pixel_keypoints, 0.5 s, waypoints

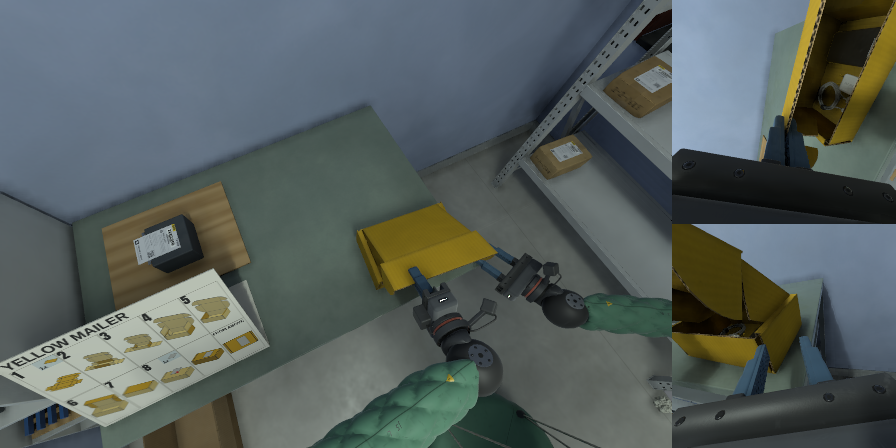R 386 77 808, -68 -57 46, 71 -66 25, 39. L 171 109 667, -29 -63 72, 16 71 68, 2. Base. Camera 1655, -3 -39 -92

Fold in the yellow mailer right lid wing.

R675614502630566508650547504 L605661557577589531577584536 B500500500
